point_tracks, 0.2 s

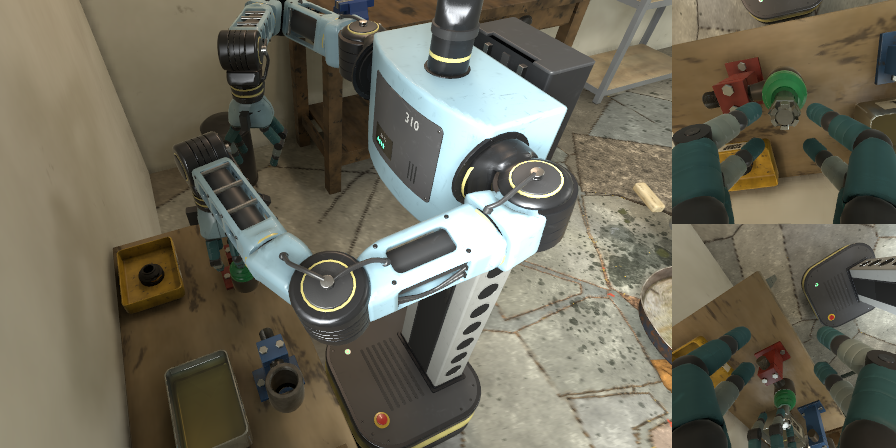R -163 -147 903, 0 69 72, 99 7 -7, 56, tips 19 -36 131, 19 36 131, -19 37 131, -19 -36 131. L -201 54 809, 0 69 72, 22 71 -67, 37, tips 18 27 131, 19 -27 131, -19 -26 131, -19 26 131. Base. Camera 778, 0 -69 -72
0: (248.7, 101.7, 0.817)
1: (239.5, 151.9, 0.906)
2: (274.9, 154.0, 0.900)
3: (0.019, -0.036, 0.131)
4: (0.019, 0.036, 0.131)
5: (-0.019, 0.037, 0.131)
6: (-0.019, -0.036, 0.131)
10: (214.9, 205.7, 0.722)
11: (228.9, 263.4, 0.790)
12: (227.2, 240.5, 0.828)
13: (0.018, 0.027, 0.131)
14: (0.019, -0.027, 0.131)
15: (-0.019, -0.026, 0.131)
16: (-0.019, 0.026, 0.131)
base: (0.000, 0.000, 0.000)

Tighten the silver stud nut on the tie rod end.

0: (248.7, 101.7, 0.816)
1: (239.4, 151.9, 0.906)
2: (275.0, 154.1, 0.900)
5: (-0.019, 0.036, 0.131)
10: (215.0, 205.8, 0.722)
11: (228.7, 259.5, 0.796)
12: (227.6, 244.2, 0.822)
13: (0.018, 0.018, 0.130)
14: (0.019, -0.016, 0.129)
15: (-0.019, -0.015, 0.129)
16: (-0.019, 0.015, 0.129)
